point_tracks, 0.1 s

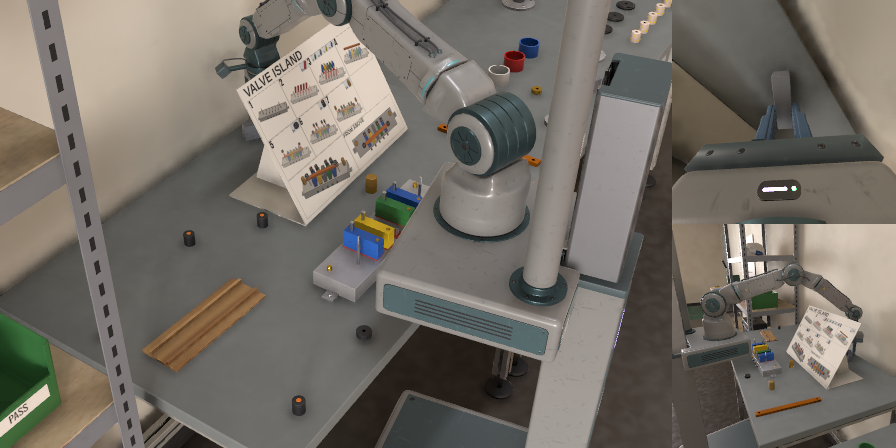R -160 -232 2106, 0 79 62, -40 -56 72, 21. Base. Camera 1148, 0 -79 -62
0: (261.1, 72.7, 2.032)
1: (266.9, 124.4, 2.091)
2: (260.6, 115.5, 2.121)
base: (0.000, 0.000, 0.000)

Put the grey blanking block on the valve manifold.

0: (260.7, 66.6, 2.023)
1: (265.0, 116.4, 2.089)
2: (261.8, 112.1, 2.104)
